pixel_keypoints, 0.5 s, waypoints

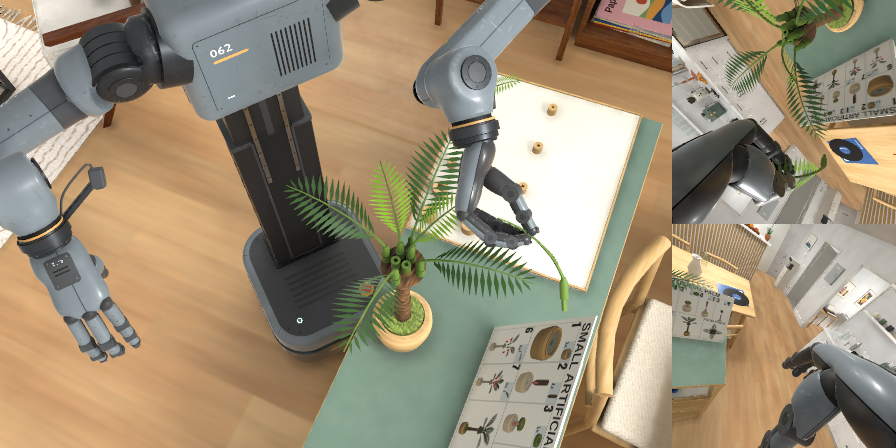R -312 117 934, 8 44 89, 42 80 -43, 96, tips 17 -13 122, 29 106 123, 6 107 125, -18 107 121. L 251 10 892, 76 65 -10, 59 -74 -32, 0, tips 17 -39 123, 24 -52 125, 6 -51 124, -13 -49 121. Base. Camera 1417, -8 -44 -89

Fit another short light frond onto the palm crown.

R240575500266572500289677500t500500500 L517418460587503492576516496t505471486i498521490m500503499r500504498 B500500500
